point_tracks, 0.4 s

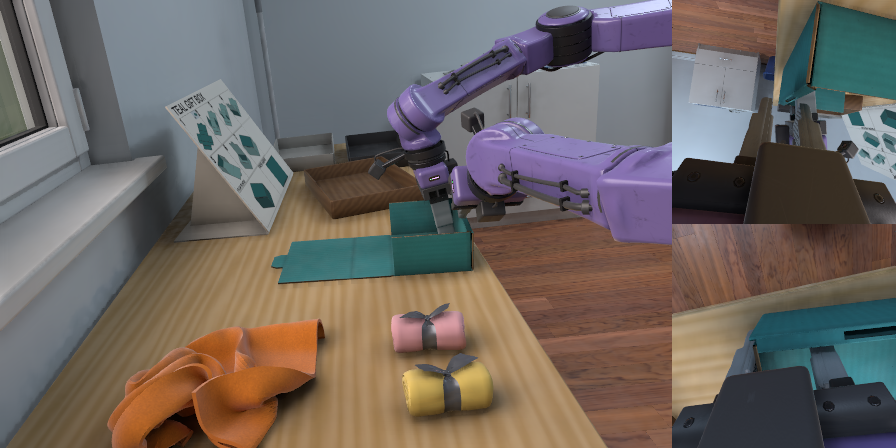R 191 5 991, 29 90 33, 0 35 -94, 45. L 211 -26 858, 5 26 97, -100 7 3, 24. Base. Camera 1172, -11 -93 -35
0: (427.2, 162.7, 0.951)
1: (439.8, 219.7, 1.021)
2: (446.3, 232.8, 0.960)
10: (489.9, 179.8, 0.743)
11: (458.3, 206.8, 0.859)
12: (487.4, 204.7, 0.858)
base: (0.000, 0.000, 0.000)

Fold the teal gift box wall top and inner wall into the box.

0: (427.2, 165.8, 0.952)
1: (440.1, 222.0, 1.024)
2: (446.7, 235.5, 0.962)
10: (488.4, 183.1, 0.744)
11: (457.3, 209.6, 0.861)
12: (486.4, 207.5, 0.859)
